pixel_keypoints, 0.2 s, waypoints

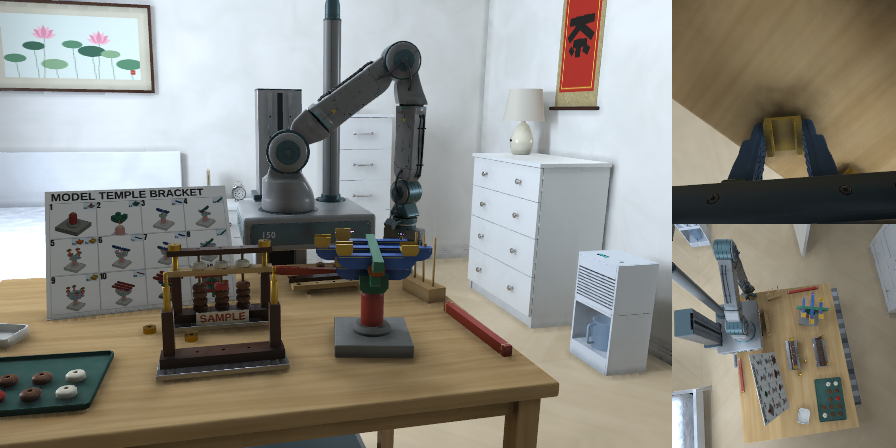R 193 128 1598, -2 98 20, -87 -11 48, 31. Base. Camera 1217, 1 -98 -20

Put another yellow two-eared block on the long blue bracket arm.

R567495498572558499559555497 B500500500
